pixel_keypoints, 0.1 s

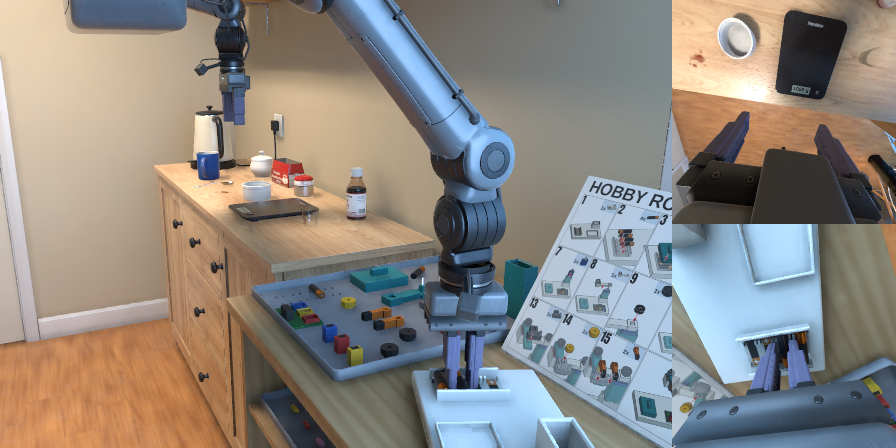R 163 197 796, 1 97 26, -100 1 -1, 16. L -279 -287 1672, 0 97 26, 42 24 -88, 94. Base. Camera 441, 0 -97 -26

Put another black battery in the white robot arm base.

R628596500638724501608725500 L396275500 B500500500
